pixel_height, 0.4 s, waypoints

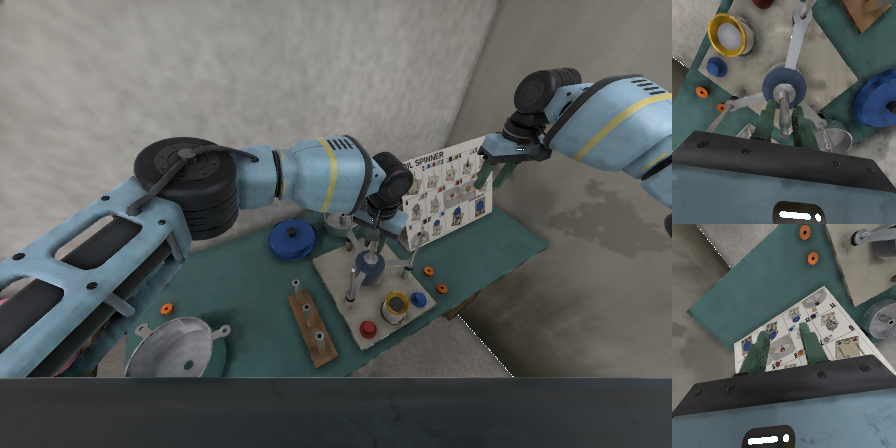R 385 348 458, 0 100 0, -99 0 -12, 42. L 97 457 347, 0 100 0, -85 0 53, 24. Base. Camera 633, 0 74 67, 100 0 0

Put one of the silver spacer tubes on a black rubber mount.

R465199281500498500493 L372231229500499500500 B500500500
